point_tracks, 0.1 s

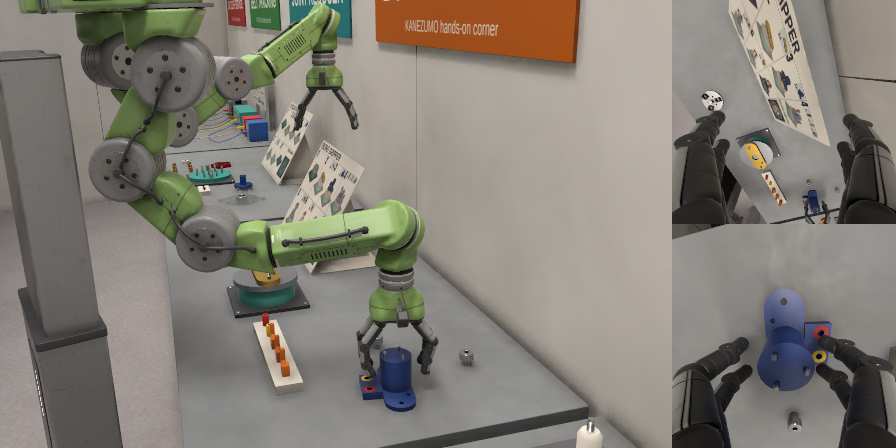R 106 245 1201, 3 95 30, -100 5 -6, 77, tips 18 -47 146, 18 46 146, -18 47 146, -18 -47 147. L -25 -258 1765, 4 95 30, 99 0 -12, 126, tips 18 74 147, 18 -74 147, -18 -74 147, -18 74 147. Base. Camera 645, -3 -95 -30
0: (395.3, 299.8, 1.166)
1: (423.1, 361.1, 1.204)
2: (368.1, 364.6, 1.198)
3: (0.018, -0.047, 0.146)
4: (0.018, 0.046, 0.146)
5: (-0.018, 0.047, 0.146)
6: (-0.018, -0.047, 0.147)
10: (323.4, 75.6, 1.729)
11: (353.6, 122.5, 1.756)
12: (297.4, 123.5, 1.774)
13: (0.018, 0.074, 0.147)
14: (0.018, -0.074, 0.147)
15: (-0.018, -0.074, 0.147)
16: (-0.018, 0.074, 0.147)
base: (0.000, 0.000, 0.000)

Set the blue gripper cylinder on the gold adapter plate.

0: (395.5, 299.8, 1.166)
1: (420.9, 361.2, 1.204)
2: (370.6, 364.5, 1.198)
3: (0.018, -0.040, 0.146)
4: (0.018, 0.040, 0.146)
5: (-0.018, 0.041, 0.146)
6: (-0.018, -0.042, 0.147)
10: (323.5, 75.6, 1.729)
11: (353.7, 122.5, 1.756)
12: (297.5, 123.5, 1.774)
